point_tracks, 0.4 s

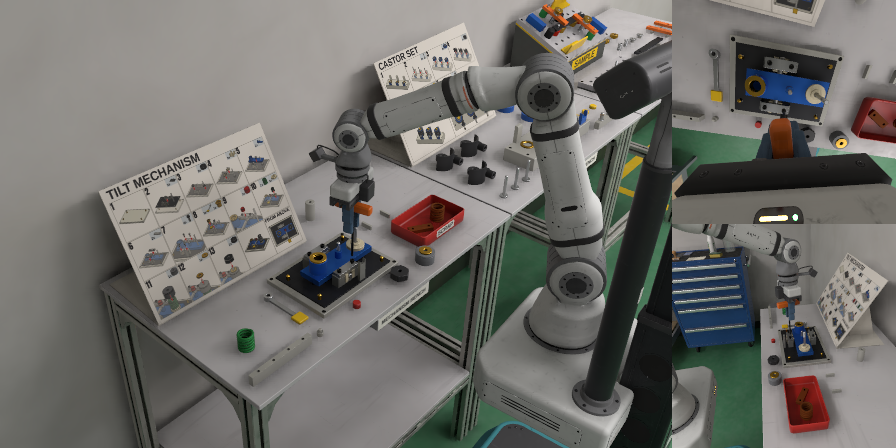R 32 1 1633, 0 82 57, 47 -50 72, 17. Camera 1081, 0 -82 -57
0: (351.2, 175.0, 1.565)
1: (346.2, 227.7, 1.620)
2: (354.2, 218.9, 1.647)

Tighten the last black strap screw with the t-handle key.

0: (351.2, 180.5, 1.572)
1: (348.1, 230.8, 1.633)
2: (352.4, 226.0, 1.648)
